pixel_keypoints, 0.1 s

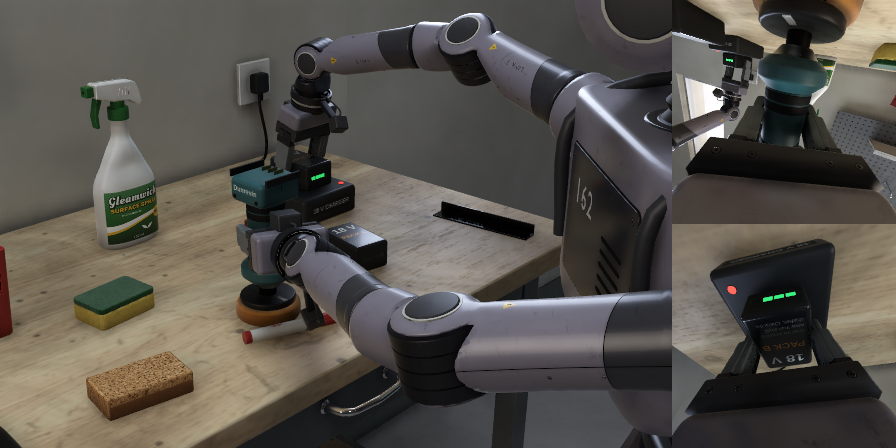R -67 -99 1672, -17 83 52, -69 28 -66, 68. L -96 12 1285, -37 -18 91, -93 13 -35, 52. Camera 616, 0 -93 -38

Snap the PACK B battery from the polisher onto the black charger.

R472320500478405498446420502 L456540501406517503449508500
